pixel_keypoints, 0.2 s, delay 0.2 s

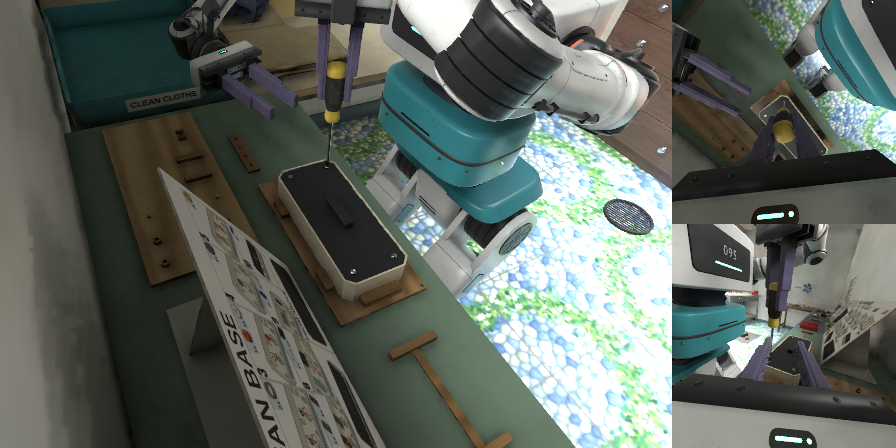R -98 -208 768, 73 59 -35, -67 51 -54, 44. L -2 -212 701, -9 68 72, 100 7 6, 29. Base. Camera 583, 9 -67 -74

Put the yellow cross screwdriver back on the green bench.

R399273500455312499431330502 L506166480505287482492286484
